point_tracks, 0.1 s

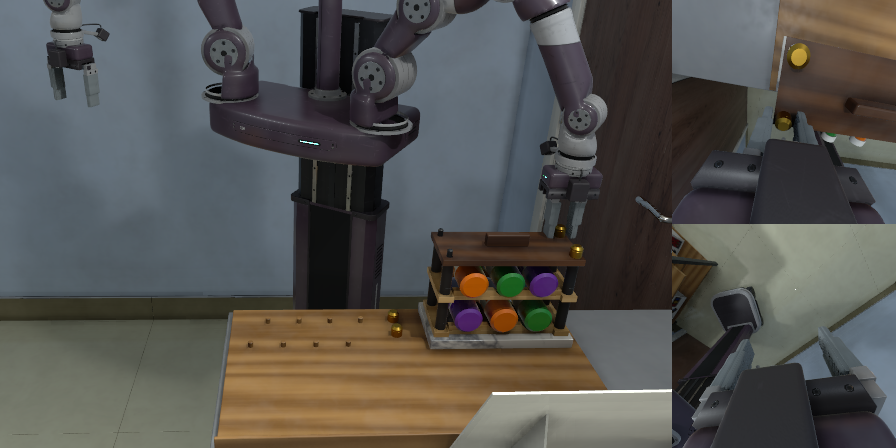R -600 -293 1522, -4 90 44, -89 -23 40, 94. L 423 11 1240, -3 89 45, -100 0 -7, 32. Base. Camera 752, 4 -90 -44
0: (67.9, 43.6, 1.469)
1: (93.7, 100.2, 1.499)
2: (57.6, 92.5, 1.544)
10: (571.8, 169.4, 1.186)
11: (545.8, 228.6, 1.238)
12: (572.7, 228.7, 1.242)
base: (0.000, 0.000, 0.000)

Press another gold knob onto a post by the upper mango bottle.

0: (67.9, 43.5, 1.468)
1: (93.7, 100.1, 1.499)
2: (57.6, 92.5, 1.544)
10: (571.7, 169.5, 1.186)
11: (545.9, 228.7, 1.238)
12: (572.8, 228.7, 1.242)
